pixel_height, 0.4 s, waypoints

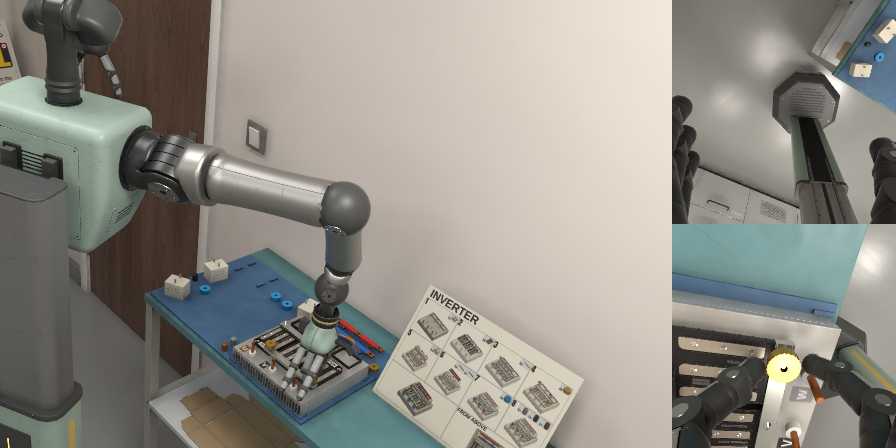R 105 1150 1325, -6 99 -10, -48 -11 -87, 27, tips 0 -23 145, 23 101 131, 0 21 146, -23 100 132. L -523 692 1795, 0 100 0, 94 0 -33, 126, tips 0 76 145, 23 -74 147, 0 -74 147, -23 -74 147. Base. Camera 1239, 7 49 87, 99 -14 0

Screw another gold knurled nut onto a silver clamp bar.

R312375088500401500499t500500500i500503497m500499500r500503498 L091084547 B500500500
